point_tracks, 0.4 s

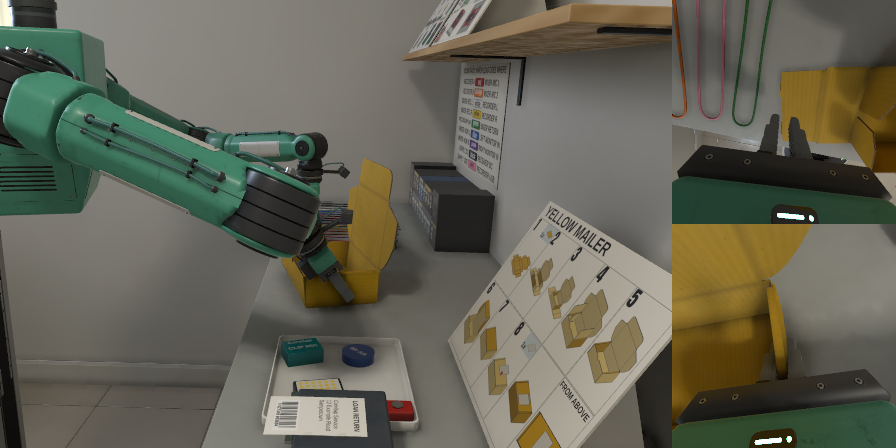R 21 142 1162, 53 77 35, 25 26 -93, 9. L -71 6 1492, -3 97 25, 7 25 -96, 14. Base. Camera 457, 3 -97 -25
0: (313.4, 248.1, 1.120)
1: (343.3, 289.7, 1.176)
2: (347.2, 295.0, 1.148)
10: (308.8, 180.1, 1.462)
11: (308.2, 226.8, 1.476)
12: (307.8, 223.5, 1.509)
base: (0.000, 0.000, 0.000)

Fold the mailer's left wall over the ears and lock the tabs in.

0: (313.4, 254.2, 1.123)
1: (343.4, 295.8, 1.178)
2: (346.8, 300.7, 1.153)
10: (308.3, 194.3, 1.494)
11: (308.4, 239.4, 1.513)
12: (306.5, 236.9, 1.535)
